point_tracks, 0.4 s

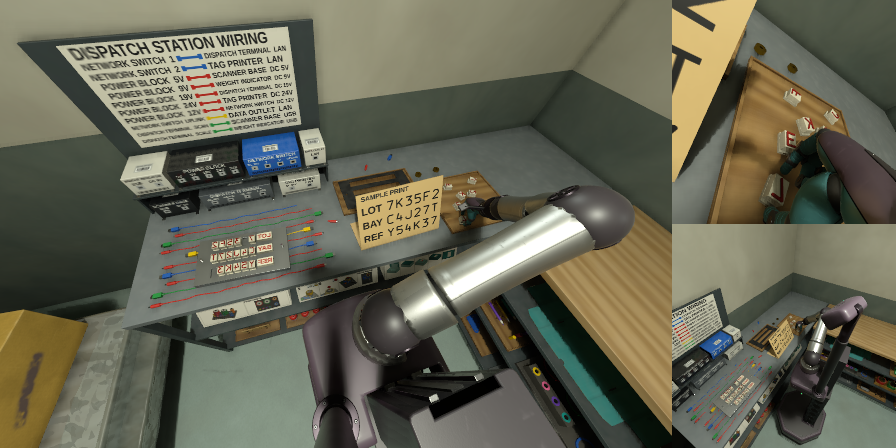R 522 -24 911, 6 57 82, 13 -82 56, 25, tips 15 19 124, 15 74 125, 6 44 74, -10 40 66, -22 39 59. Base. Camera 772, 0 -57 -82
0: (477.0, 197.4, 0.813)
1: (464.5, 221.5, 0.899)
2: (462.4, 212.7, 0.924)
3: (0.015, 0.019, 0.124)
4: (0.015, 0.074, 0.125)
5: (0.006, 0.044, 0.074)
6: (-0.010, 0.040, 0.066)
7: (-0.022, 0.039, 0.059)
base: (0.000, 0.000, 0.000)

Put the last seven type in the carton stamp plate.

0: (476.4, 198.1, 0.816)
1: (463.9, 221.5, 0.903)
2: (462.0, 213.6, 0.925)
3: (0.015, 0.024, 0.124)
4: (0.015, 0.069, 0.125)
6: (-0.010, 0.040, 0.065)
7: (-0.021, 0.039, 0.059)
